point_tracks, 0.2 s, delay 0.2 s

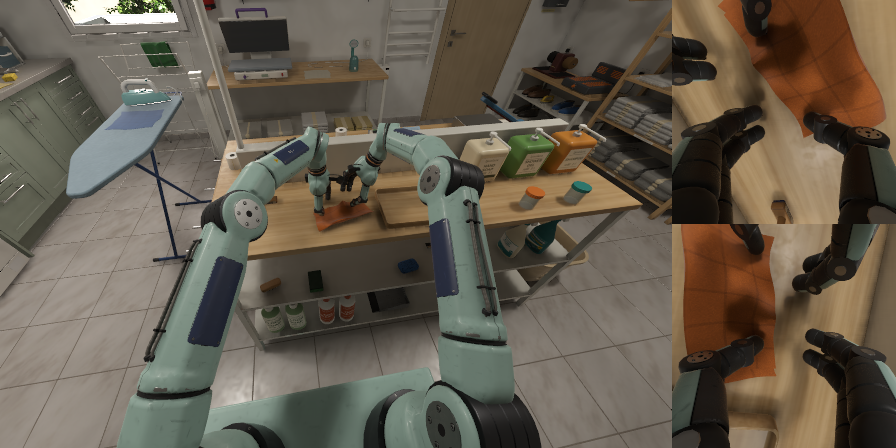R 57 -115 1014, -39 56 73, -33 -82 46, 53, tips 0 -38 177, 15 37 178, -15 37 178. L -51 -78 982, 5 55 84, -10 84 -54, 52, tips 0 37 176, 15 -37 178, -15 -38 178. Camera 1586, 0 -69 -72
0: (363.7, 172.2, 0.927)
1: (352.7, 201.0, 0.997)
2: (346.2, 186.7, 1.031)
3: (0.000, -0.038, 0.177)
4: (0.015, 0.037, 0.178)
5: (-0.015, 0.037, 0.178)
10: (318.3, 181.2, 0.882)
11: (320.4, 210.2, 0.963)
12: (322.9, 195.2, 1.002)
13: (0.000, 0.037, 0.176)
14: (0.015, -0.037, 0.178)
15: (-0.015, -0.038, 0.178)

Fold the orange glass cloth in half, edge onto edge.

0: (367.4, 172.6, 0.937)
1: (356.4, 201.1, 1.007)
2: (349.7, 186.8, 1.041)
3: (0.000, -0.039, 0.177)
10: (318.4, 182.4, 0.887)
11: (320.5, 211.6, 0.967)
12: (323.1, 195.8, 1.008)
13: (0.000, 0.041, 0.177)
